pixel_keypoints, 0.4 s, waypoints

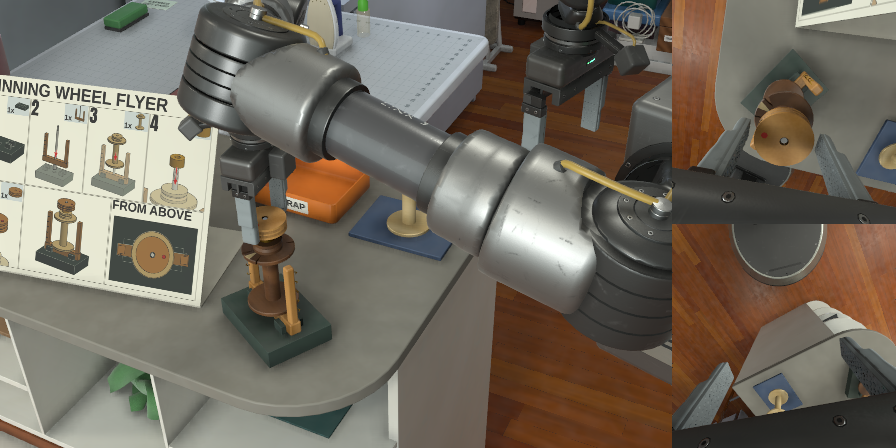R 264 -99 1102, 4 81 58, -70 44 -57, 110. L -93 -8 1240, 5 81 58, 42 -54 73, 68. Camera 898, -4 -81 -58

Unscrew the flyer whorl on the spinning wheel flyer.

R734230500 L419373501453469494402512508
